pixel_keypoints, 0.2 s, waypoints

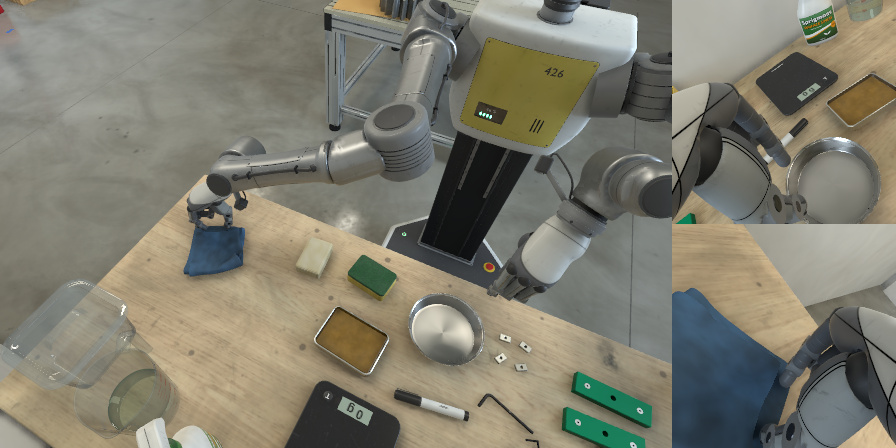R -298 4 917, 0 59 80, -100 3 -3, 23, tips 14 23 134, 16 79 135, 7 47 80, -10 43 72. L 279 96 636, -15 50 85, 63 -62 47, 17, tips 15 -28 134, 16 -74 136, 7 -47 80, -11 -43 71. Camera 759, 1 -60 -80

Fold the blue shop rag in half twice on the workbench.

R367455507388502506373503506t500500500i501500500m500500501r500500500 L704535500t500500500i500500500m500500500r500500500
